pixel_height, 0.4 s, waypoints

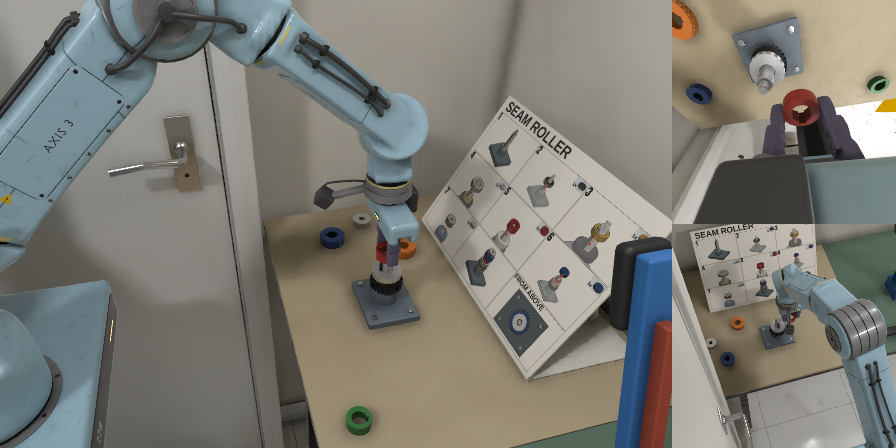R 74 513 646, 0 100 0, 25 0 -97, 34. Base. Camera 668, 0 60 80, 100 0 0

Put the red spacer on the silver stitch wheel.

R384226151500501500466 B500500500
